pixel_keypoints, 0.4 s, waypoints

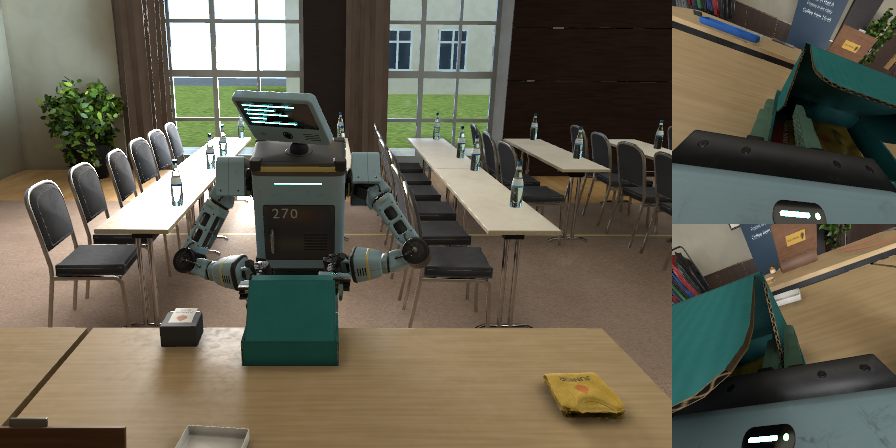R -275 261 1869, -6 41 -91, -100 4 9, 3. L -4 240 1938, 3 41 -91, -99 -7 -7, 28. Base. Camera 941, 1 -96 -29

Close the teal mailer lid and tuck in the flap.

R421591500419619500409620500 L498578504491603504505604504 B500500500
